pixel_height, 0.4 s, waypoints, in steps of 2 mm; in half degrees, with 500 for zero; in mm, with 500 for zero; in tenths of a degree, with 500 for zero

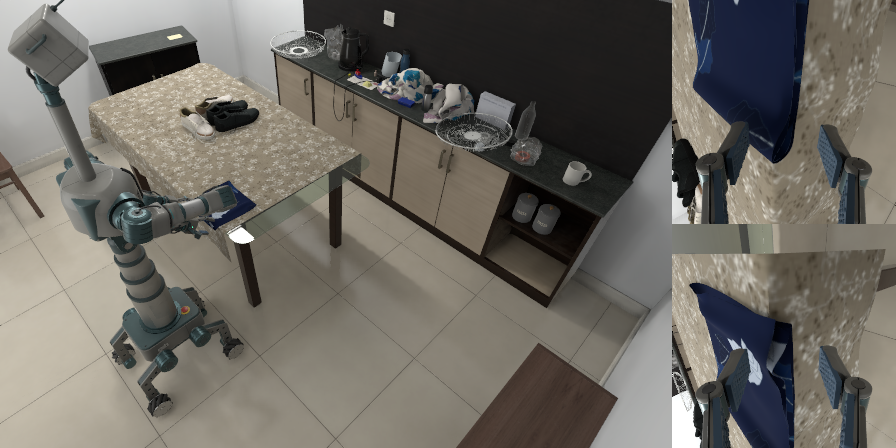R -596 1468 1435, 55 64 54, -46 77 -45, 60. L -719 1465 1564, 55 65 53, -46 76 -45, 60. Base. Camera 2235, 0 71 70, 100 0 0

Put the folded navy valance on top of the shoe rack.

R214221384500500500500 L193202386500500500500
